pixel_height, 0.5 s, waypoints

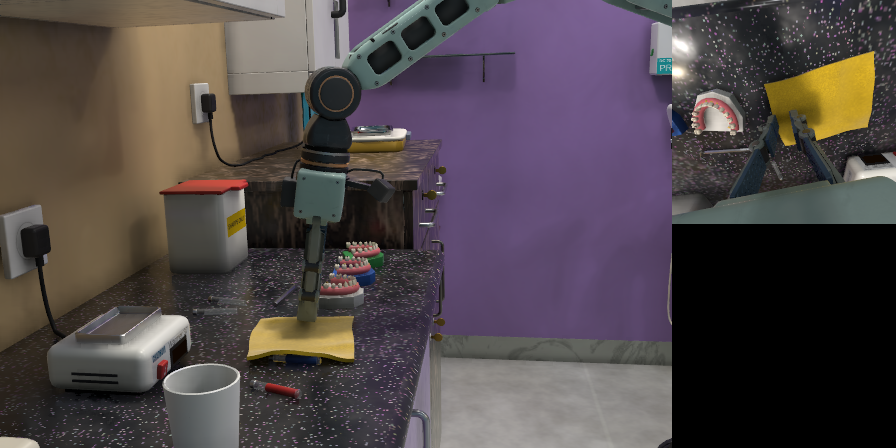R -48 302 964, -15 99 0, -4 0 -100, 23. Camera 334, -1 20 98, 100 4 0

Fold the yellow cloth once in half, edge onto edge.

R308311018
